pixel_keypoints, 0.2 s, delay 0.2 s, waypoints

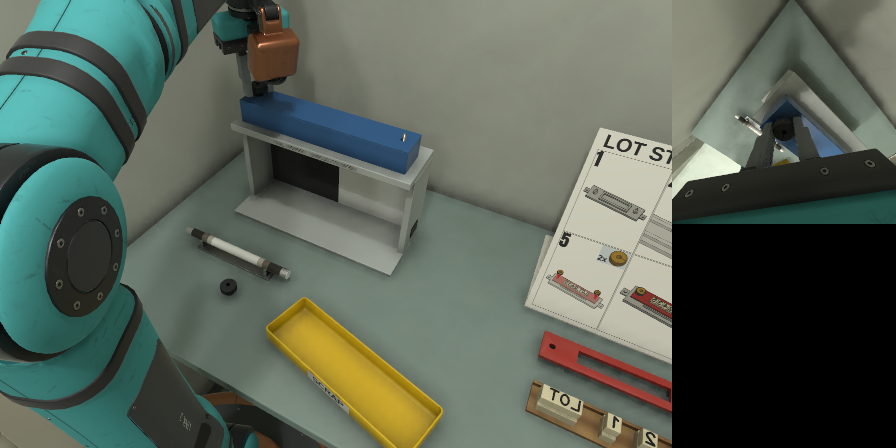R -133 -235 783, -1 72 70, 88 -32 35, 27. Camera 627, 2 -72 -69

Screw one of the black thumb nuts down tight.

R414183500405298496438287503
